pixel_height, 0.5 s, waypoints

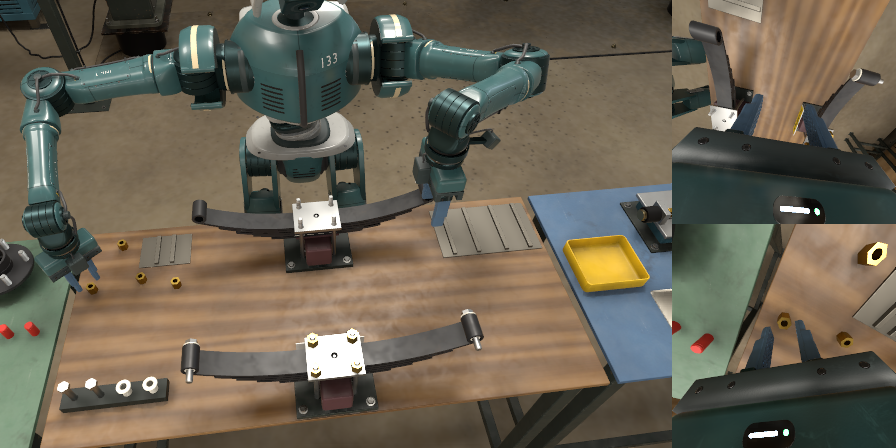R -546 956 625, 0 100 0, 68 0 73, 32. L 182 692 615, 0 100 0, 14 0 -99, 57. Base. Camera 1004, 1 77 64, 100 -1 0

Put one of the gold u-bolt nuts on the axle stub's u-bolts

R090286014500484500500 L432205312 B500500500
